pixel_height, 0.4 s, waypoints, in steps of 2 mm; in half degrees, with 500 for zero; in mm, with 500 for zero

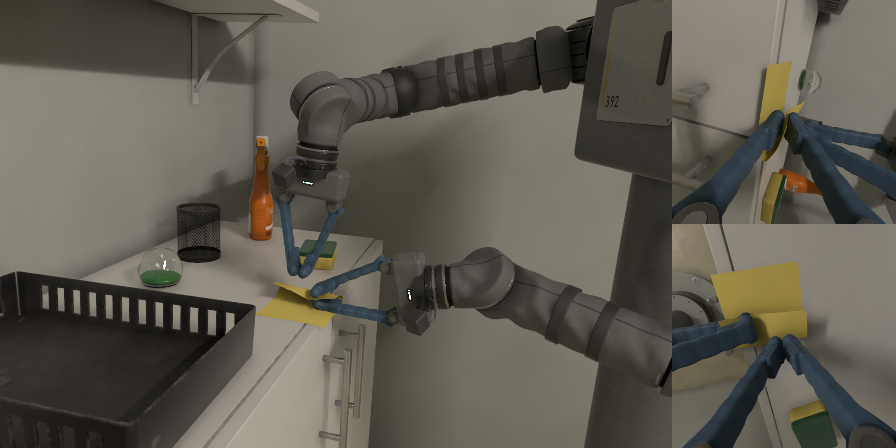R -42 263 804, -10 99 3, -96 -11 26, 0. L -9 295 770, -94 22 26, -22 -97 5, 1. Camera 1113, 1 23 97, 100 -5 0

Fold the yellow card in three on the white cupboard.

R299279415500501500500 L321290413499500500513
